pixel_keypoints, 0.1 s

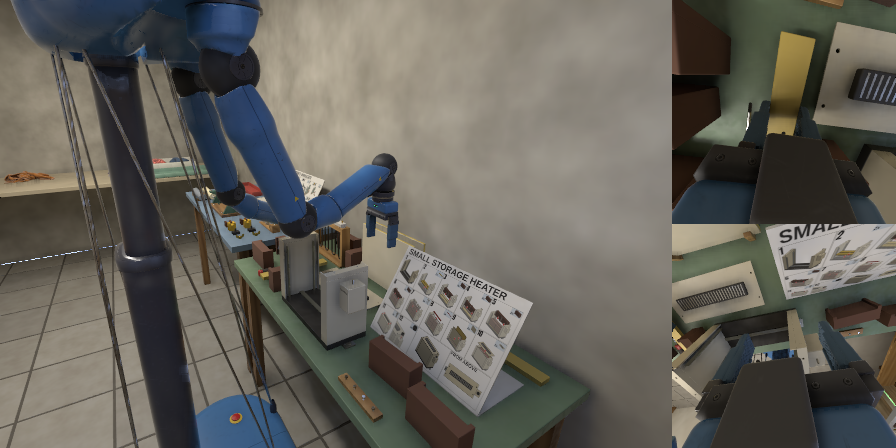R 139 44 1099, 0 95 32, 50 28 -82, 94. L -132 173 1561, 22 87 44, 51 28 -81, 40. Base. Camera 708, 0 -95 -32

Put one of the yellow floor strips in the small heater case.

R545464500 L462516496471554500467548493 B500500500
